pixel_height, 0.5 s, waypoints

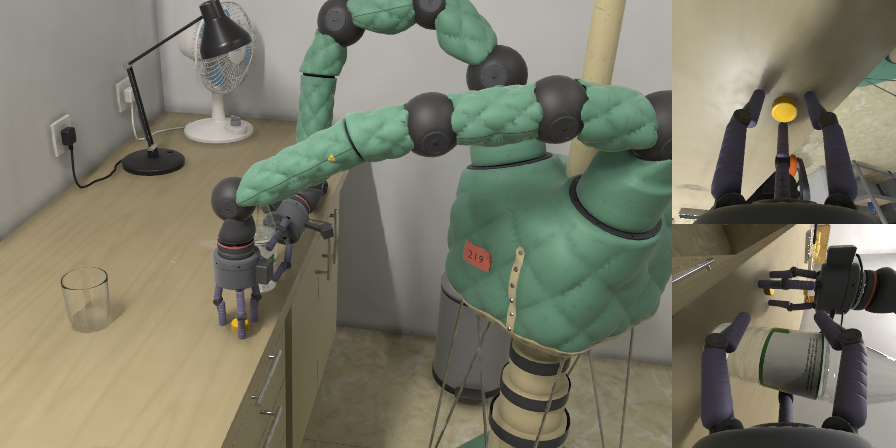R -129 701 1255, -34 26 -90, 39 -84 -39, 81. L -159 761 1130, 0 100 0, 72 0 69, 52. Camera 773, 1 44 90, 100 -2 0

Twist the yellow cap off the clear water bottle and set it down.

R260256078500500500487 L247303072500500500500
